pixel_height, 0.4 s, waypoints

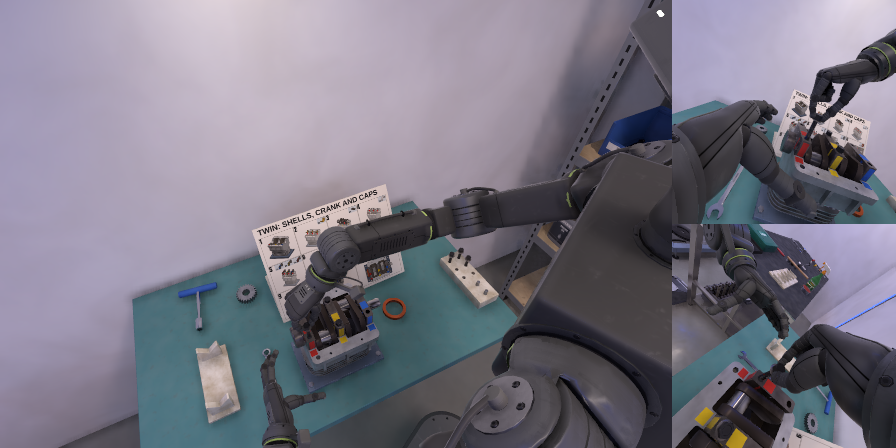R -93 710 389, 0 100 0, -85 0 -52, 2, tips 13 30 104, 13 51 105, 5 38 53, -9 36 47, -18 35 43. L -107 749 302, 51 36 78, 78 20 -59, 81, tips 12 25 95, 18 -104 95, 3 -104 96, -10 -104 93, -24 -101 75. Base. Camera 976, -3 72 70, 100 4 0

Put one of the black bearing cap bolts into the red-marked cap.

R307326255500500500498t502513495i502488496r500499500l501499501 L299371226501500500500t501501499i500500500m500499500l500500501 B500500500
